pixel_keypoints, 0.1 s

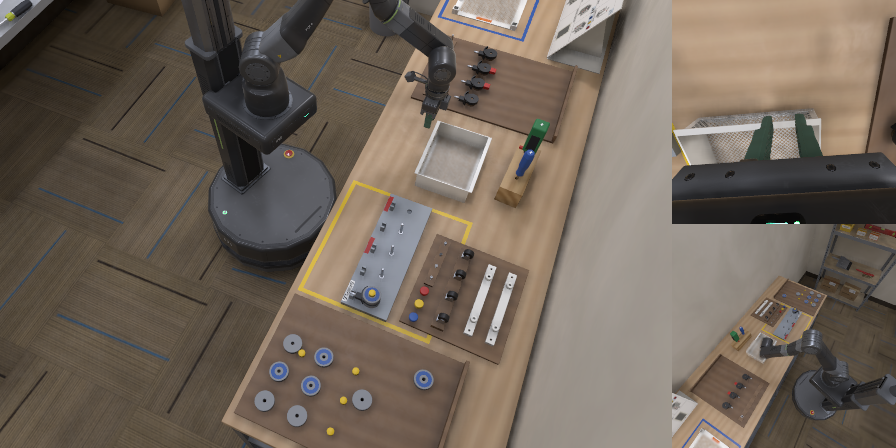R 292 -324 1693, -1 51 86, 40 -79 47, 26. Base. Camera 2189, 0 -50 -86

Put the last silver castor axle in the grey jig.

R602285516593334515598320515 B500500500
